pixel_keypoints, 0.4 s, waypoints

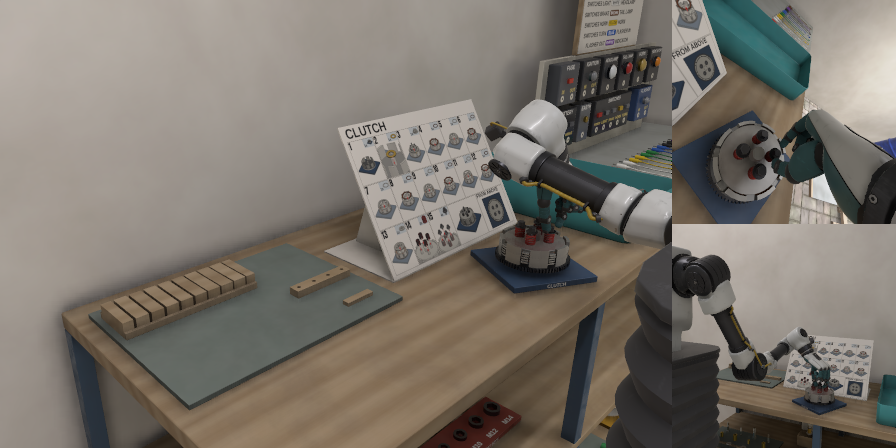R 400 -2 1105, 1 93 37, 80 -23 55, 10, tips 16 29 125, 15 65 125, 6 43 74, -10 40 65, -22 39 59. Base. Camera 512, -1 -93 -37

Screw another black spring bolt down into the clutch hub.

R722390501713488499714481503t500500500i500500500m500500500r500500500l500500500 B500499500
